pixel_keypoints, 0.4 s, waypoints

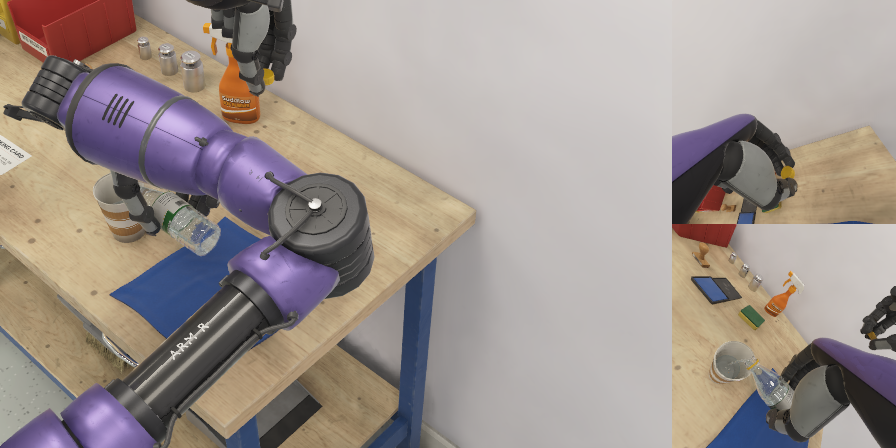R -285 -23 1583, 12 82 56, 58 -52 63, 51, tips 29 43 217, 36 122 219, 7 120 220, -22 117 213, -48 117 191. L -120 -246 1518, 1 71 71, -36 66 -66, 19, tips 26 -59 217, 41 -105 219, 11 -103 219, -17 -75 98, -38 -73 89. Camera 2129, -1 -71 -71

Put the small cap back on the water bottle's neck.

R326402500322498510344472504t501542487i499476494m501484495r501495499l500500500 L421180500424281503429269496t505461485i496521492m499516493r500500500l501500501
